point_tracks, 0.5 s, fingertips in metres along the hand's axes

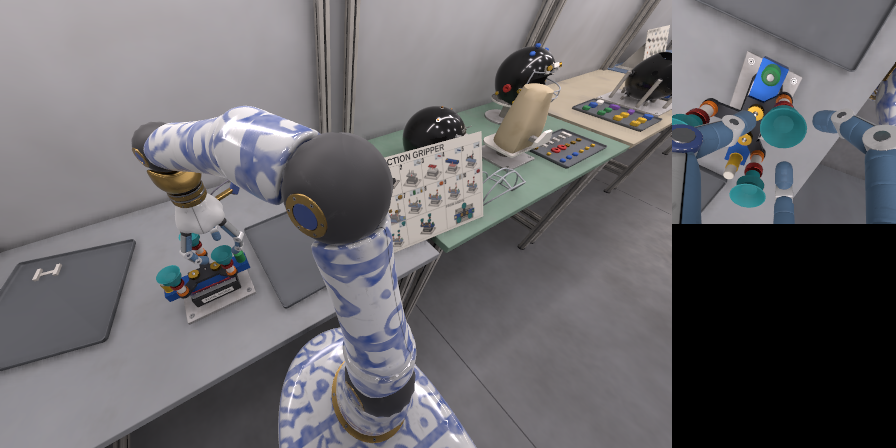R -268 53 568, 0 68 73, 42 66 -62, 58, tips 0 -37 146, 32 19 146, -32 19 146. Base. Head -30 47. Camera 657, 0 -68 -73
0: (196.1, 208.2, 0.481)
1: (215.2, 234.5, 0.592)
2: (219.7, 259.3, 0.544)
3 thumb: (0.000, -0.037, 0.146)
4 index: (0.032, 0.019, 0.146)
5 middle: (-0.032, 0.019, 0.146)
base: (0.000, 0.000, 0.000)
head: (-0.524, 0.819)

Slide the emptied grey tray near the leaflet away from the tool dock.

0: (218.5, 200.2, 0.479)
1: (238.5, 226.0, 0.596)
2: (234.6, 255.0, 0.538)
3 thumb: (0.000, -0.041, 0.146)
4 index: (0.035, 0.020, 0.146)
5 middle: (-0.035, 0.021, 0.146)
